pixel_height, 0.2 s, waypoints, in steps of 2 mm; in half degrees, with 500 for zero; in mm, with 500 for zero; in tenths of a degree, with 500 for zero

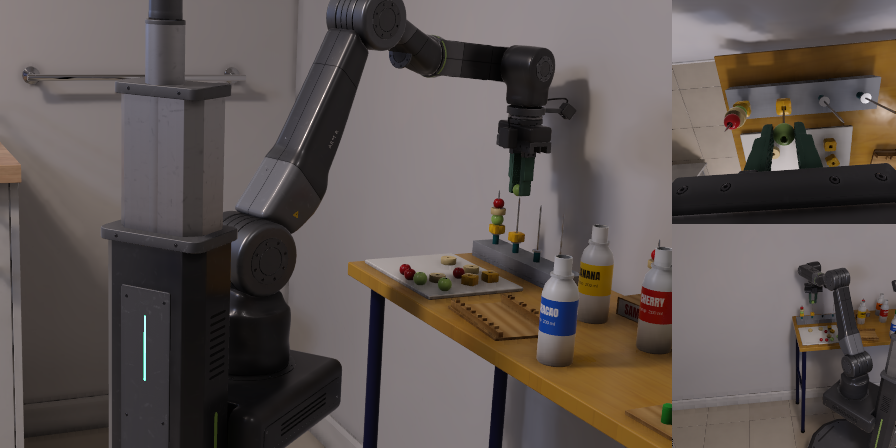R 358 378 2030, 0 100 0, 41 0 -91, 23. Base. Camera 1352, 1 22 98, 100 -4 0

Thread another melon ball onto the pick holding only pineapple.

R520187487500501500494 B500500500
